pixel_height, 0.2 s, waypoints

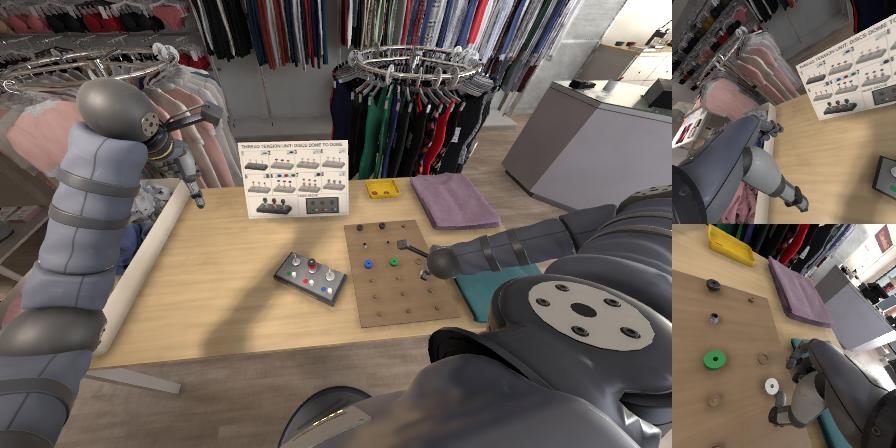R 294 630 380, 2 100 3, 55 -3 84, 23, tips 17 21 106, 17 73 108, 6 43 74, -10 40 66, -21 39 59. L -305 308 391, 0 100 0, 47 0 -88, 96, tips 15 12 123, 21 -106 124, 4 -106 125, -13 -107 122, -28 -104 102. Base. Camera 686, 0 74 67, 100 0 0

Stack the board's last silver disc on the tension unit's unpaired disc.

R427269044500501500501t500501500i500499500m500500500r500500500l500500500 L196186377 B500500500
